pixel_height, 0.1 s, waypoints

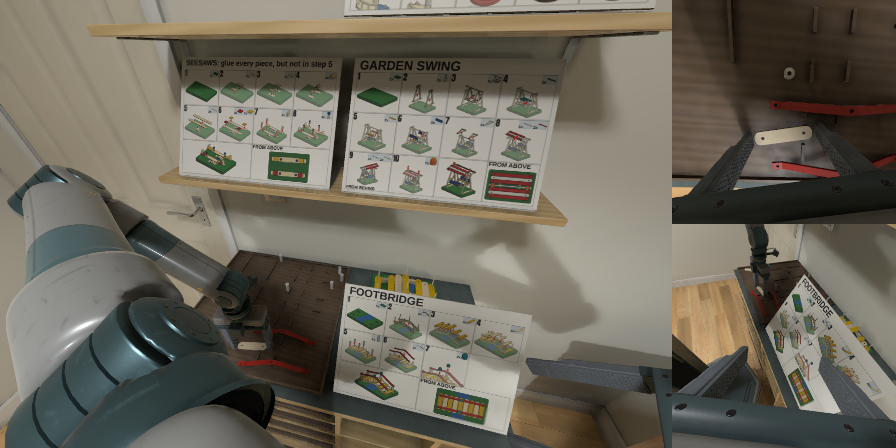R 272 399 124, -53 71 47, 66 0 75, 113. L -254 725 373, 0 100 0, 100 0 -4, 98. Base. Head 42 36. Camera 743, 0 59 81, 100 0 0

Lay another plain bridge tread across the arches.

R531402344500500499500 L251343018500501500495 B500500500 E495501
